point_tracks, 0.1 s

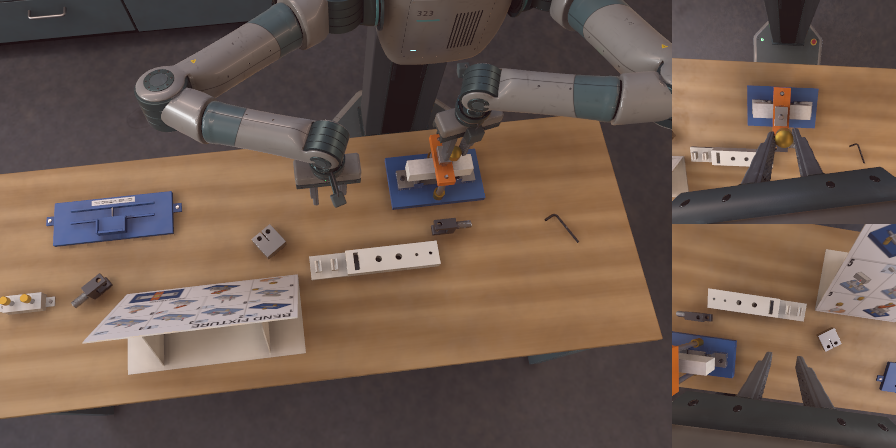R -17 -59 1284, 0 32 95, -99 11 -4, 44. L 267 -163 1311, 0 33 94, 95 -29 10, 31. Base. Camera 1413, 0 -32 -95
0: (326.5, 174.4, 1.170)
1: (341.6, 194.7, 1.285)
2: (312.9, 197.7, 1.282)
10: (464.7, 124.1, 1.198)
11: (464.2, 147.4, 1.313)
12: (443.0, 153.6, 1.308)
base: (0.000, 0.000, 0.000)

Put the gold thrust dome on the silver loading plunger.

0: (326.8, 174.7, 1.170)
1: (341.8, 194.9, 1.285)
2: (313.1, 197.9, 1.282)
10: (456.7, 120.2, 1.232)
11: (450.3, 144.4, 1.346)
12: (442.1, 146.8, 1.344)
